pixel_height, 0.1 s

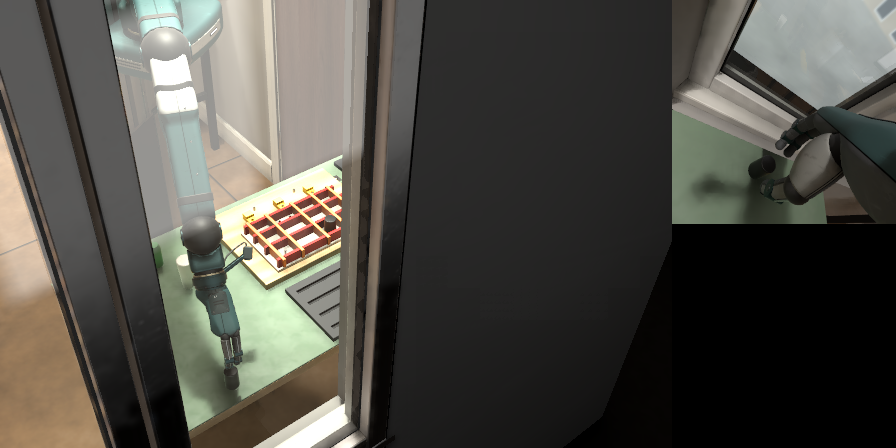R -196 1189 987, -2 100 0, 31 1 -95, 43, tips 15 18 125, 24 76 126, 6 76 126. Base. Camera 1257, 1 66 75, 100 -1 0

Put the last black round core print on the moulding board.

R226353063499501500499t500500500i500501500m500500500 B500500500
